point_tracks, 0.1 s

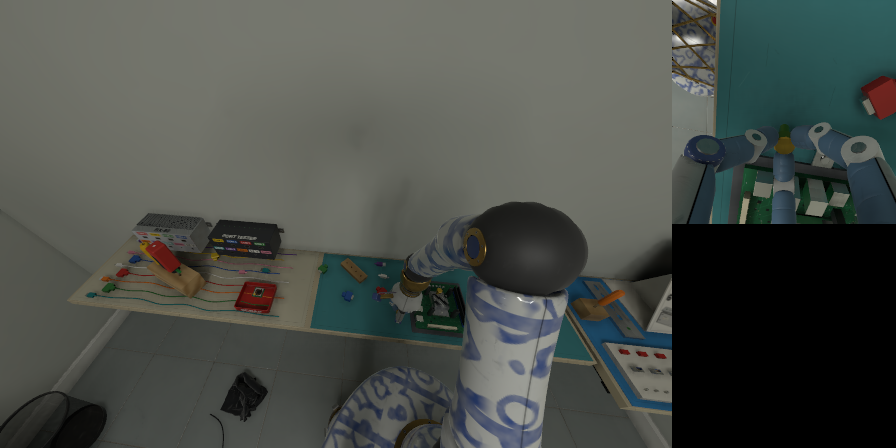R 205 284 725, 0 71 71, 41 -64 64, 12, tips 0 -14 146, 13 8 146, -12 7 146. Base. Head 25 45. Camera 754, 0 -71 -71
0: (406.7, 292.5, 0.640)
1: (397.2, 315.1, 0.715)
2: (399.6, 306.2, 0.735)
3: (0.000, -0.014, 0.146)
4: (0.013, 0.008, 0.146)
5: (-0.012, 0.007, 0.146)
base: (0.000, 0.000, 0.000)
head: (0.438, 0.787)

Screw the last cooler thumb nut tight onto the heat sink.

0: (410.6, 287.9, 0.622)
1: (401.4, 310.0, 0.700)
2: (401.9, 304.0, 0.714)
3: (0.000, -0.004, 0.141)
4: (0.000, 0.000, 0.139)
5: (0.001, -0.001, 0.139)
